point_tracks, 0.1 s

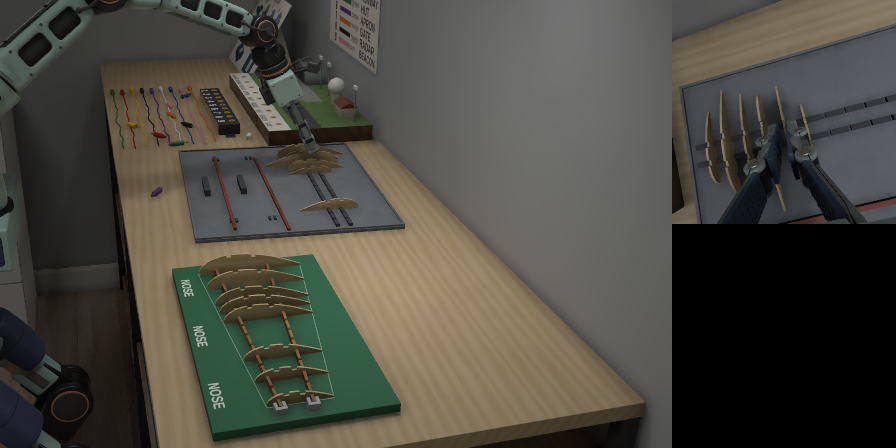R -59 -181 1874, 38 80 47, 23 42 -88, 8. Base. Camera 1537, 3 -91 -42
0: (287.6, 96.6, 1.817)
1: (307.8, 140.7, 1.886)
2: (310.3, 144.8, 1.861)
base: (0.000, 0.000, 0.000)

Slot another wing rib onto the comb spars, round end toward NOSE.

0: (287.5, 103.4, 1.821)
1: (307.7, 146.7, 1.892)
2: (310.4, 151.1, 1.867)
